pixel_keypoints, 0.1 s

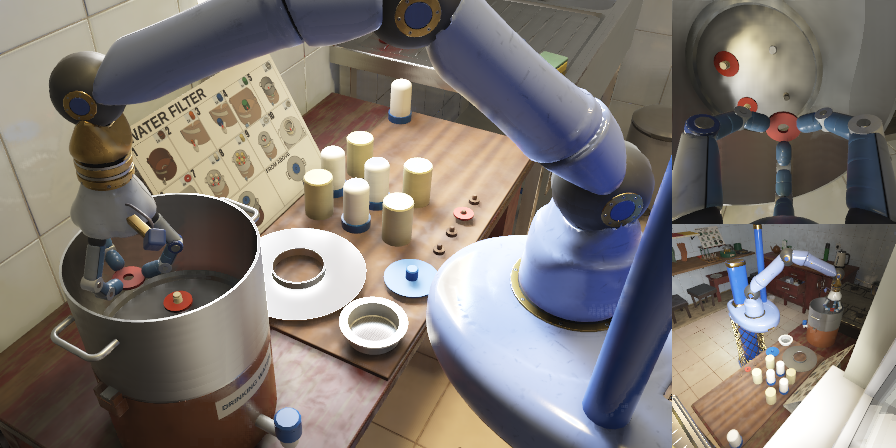R -256 66 795, -5 79 61, -97 11 -22, 32, tips 0 -26 133, 21 12 132, -19 11 133. Base. Camera 805, -1 -79 -62

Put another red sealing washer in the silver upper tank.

R280489523310600519279606523t500503499i496498498m503498498 B500500500
